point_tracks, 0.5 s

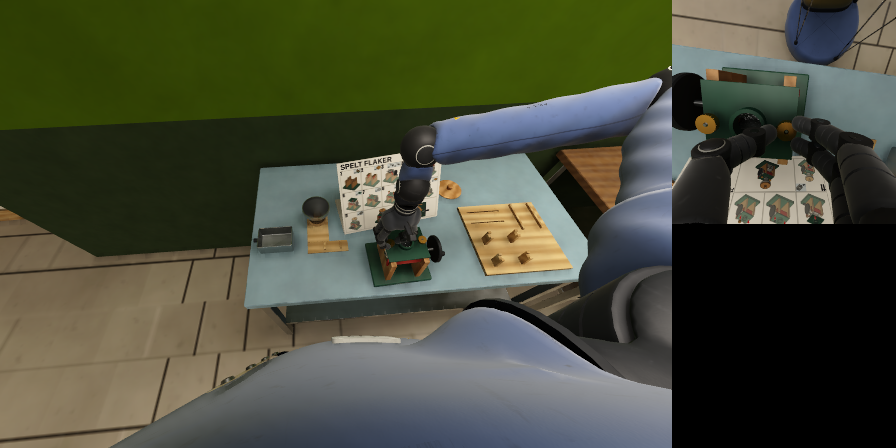R 185 53 814, 1 55 84, -99 13 -8, 18, tips 0 -21 176, 15 19 178, -15 20 178. Base. Camera 894, 0 -54 -84
0: (399.2, 218.7, 0.714)
1: (397.1, 238.5, 0.816)
2: (385.9, 240.0, 0.813)
3: (0.000, -0.021, 0.176)
4: (0.015, 0.019, 0.178)
5: (-0.015, 0.020, 0.178)
base: (0.000, 0.000, 0.000)

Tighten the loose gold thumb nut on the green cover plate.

0: (398.5, 217.9, 0.714)
1: (392.9, 234.2, 0.824)
2: (389.0, 243.0, 0.806)
3: (0.000, -0.020, 0.176)
